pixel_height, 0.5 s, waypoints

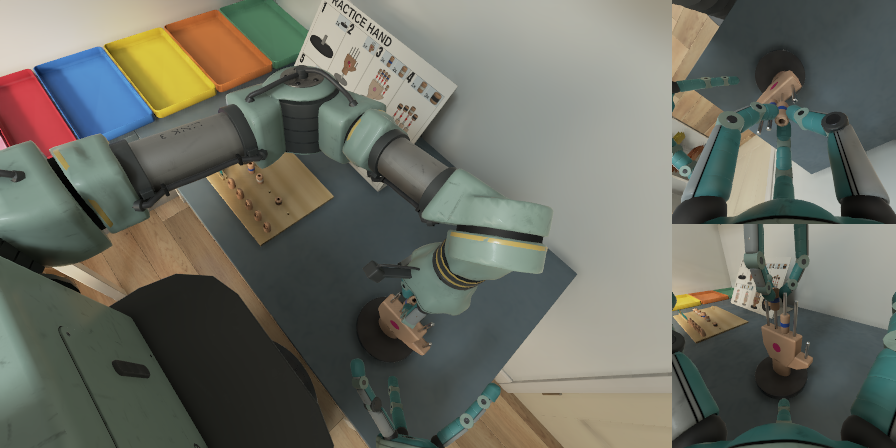R 180 527 32, 16 0 99, 85 50 -14, 142, tips 0 -109 127, 96 55 129, -96 55 129. L 179 486 130, 0 100 0, -48 0 88, 11, tips 0 12 146, 13 -8 146, -11 -7 146. Base. Camera 690, 10 88 46, 99 -11 0

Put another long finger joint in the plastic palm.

R412368164500500500500t500500500i500500500m500500500 L412298204500500500503t500503500i502499500m498499500 B500500500
